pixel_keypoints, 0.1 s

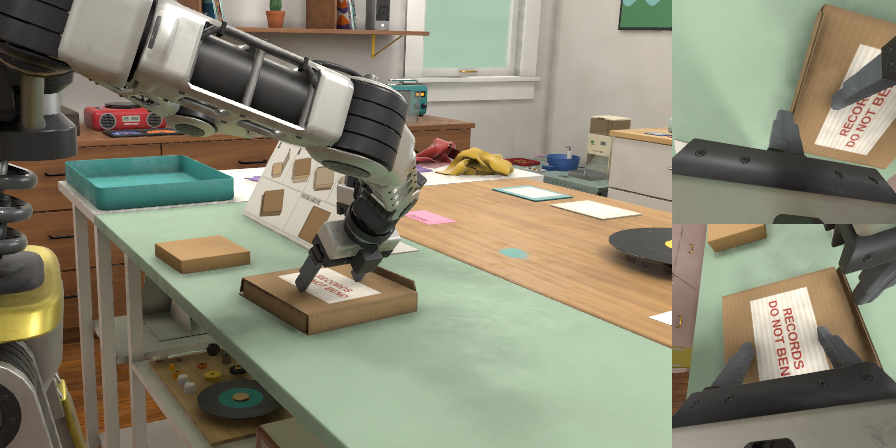R -7 80 1192, -38 59 71, 83 -11 54, 90. L 61 50 1283, 2 96 26, -83 16 -53, 0. Base. Camera 402, 2 -97 -23

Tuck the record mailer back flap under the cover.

R525522503463602502524585501 L539432502530543498546537504 B500500500
